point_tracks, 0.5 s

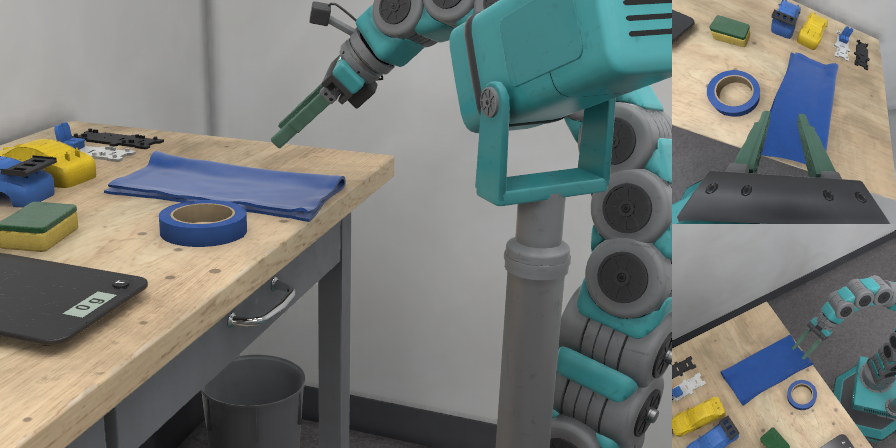R -68 -125 1290, -70 58 42, 15 -47 87, 40. Camera 1325, 0 -94 -33
0: (346.8, 72.0, 1.239)
1: (279.7, 138.4, 1.263)
2: (288.3, 121.4, 1.316)

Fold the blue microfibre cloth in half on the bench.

0: (332.1, 62.2, 1.261)
1: (264.9, 126.4, 1.284)
2: (277.4, 114.4, 1.338)
